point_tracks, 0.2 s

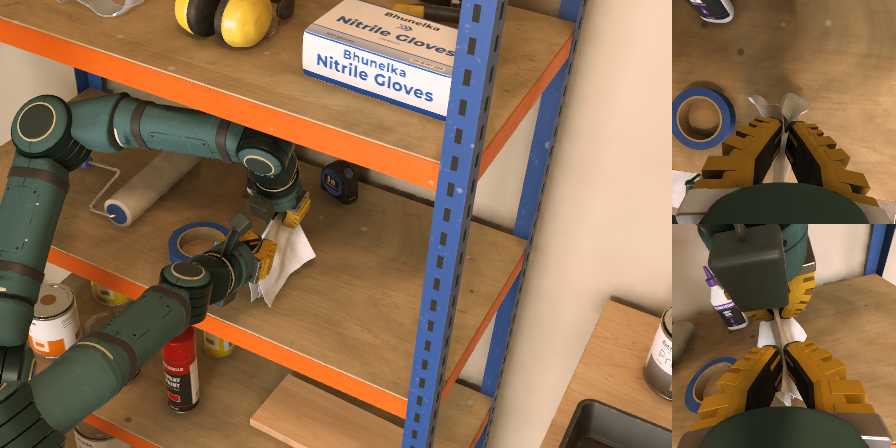R -117 36 1421, 44 -29 85, 87 39 -31, 2. L -80 -17 1473, 8 48 87, 86 41 -30, 2. Camera 2006, 4 -78 -63
0: (213.8, 273.7, 1.319)
1: (251.3, 244.1, 1.424)
2: (263.5, 249.9, 1.417)
10: (273.9, 171.6, 1.368)
11: (290.0, 214.8, 1.470)
12: (278.2, 209.2, 1.476)

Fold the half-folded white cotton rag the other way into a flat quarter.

0: (212.9, 268.6, 1.315)
1: (249.6, 240.2, 1.422)
2: (262.1, 246.1, 1.415)
10: (273.9, 170.5, 1.367)
11: (290.0, 213.8, 1.469)
12: (278.2, 208.1, 1.475)
